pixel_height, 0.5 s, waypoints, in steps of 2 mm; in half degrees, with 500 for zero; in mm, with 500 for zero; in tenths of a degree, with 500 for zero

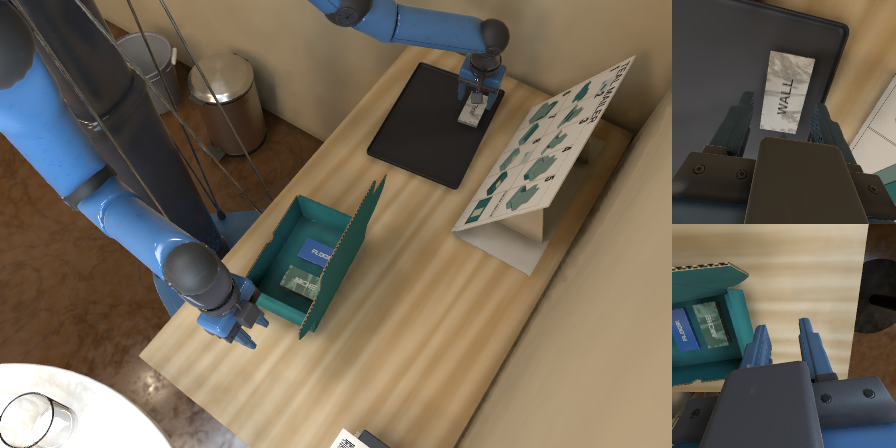R -183 917 282, 23 97 -12, -45 0 -89, 32. L 299 1057 907, 6 99 14, 90 1 -45, 62. Base. Camera 1912, -4 88 47, 100 4 0

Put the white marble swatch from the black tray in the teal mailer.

R252330498 L473106410500500500500 B500500500
